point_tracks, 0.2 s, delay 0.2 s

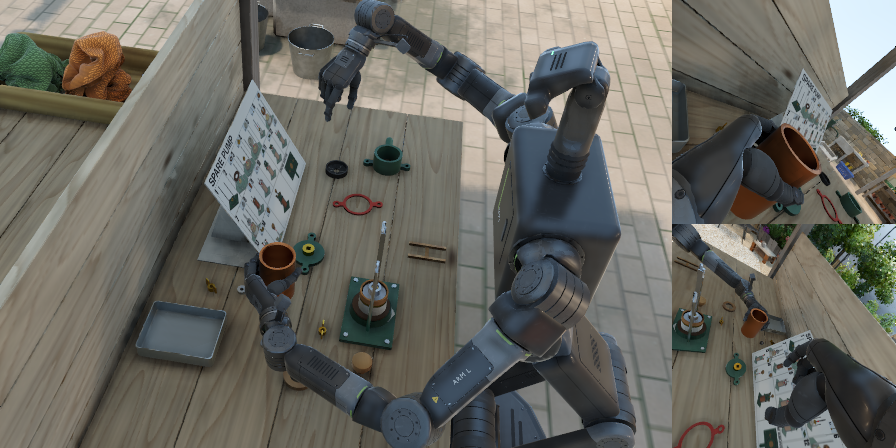R 8 -265 1527, -11 75 66, -64 45 -62, 44, tips 15 7 125, 15 87 125, 6 43 74, -10 40 66, -22 39 59. L -129 88 1458, 38 -57 73, 91 36 -20, 71, tips 12 1 125, 20 -85 125, 3 -86 126, -13 -86 122, -28 -86 109. Base. Camera 2000, 6 -70 -71
0: (345.0, 62.2, 1.448)
1: (347.2, 104.4, 1.547)
2: (329.8, 113.8, 1.507)
3: (0.015, 0.007, 0.125)
4: (0.015, 0.087, 0.125)
5: (0.006, 0.043, 0.074)
6: (-0.010, 0.040, 0.066)
7: (-0.022, 0.039, 0.059)
10: (251.5, 298.0, 1.371)
11: (295.6, 270.2, 1.449)
12: (258.8, 255.1, 1.467)
13: (0.012, 0.001, 0.125)
14: (0.020, -0.085, 0.125)
15: (0.003, -0.086, 0.126)
16: (-0.013, -0.086, 0.122)
17: (-0.028, -0.086, 0.109)
base: (0.000, 0.000, 0.000)

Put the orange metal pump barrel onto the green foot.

0: (345.2, 62.3, 1.448)
1: (347.4, 104.5, 1.547)
2: (330.0, 113.8, 1.507)
3: (0.015, 0.006, 0.125)
4: (0.015, 0.088, 0.125)
10: (274.8, 267.5, 1.324)
11: (311.7, 237.1, 1.409)
12: (278.5, 226.3, 1.419)
13: (0.019, -0.030, 0.126)
14: (0.021, -0.065, 0.123)
15: (0.004, -0.073, 0.124)
16: (-0.013, -0.079, 0.121)
17: (-0.027, -0.083, 0.110)
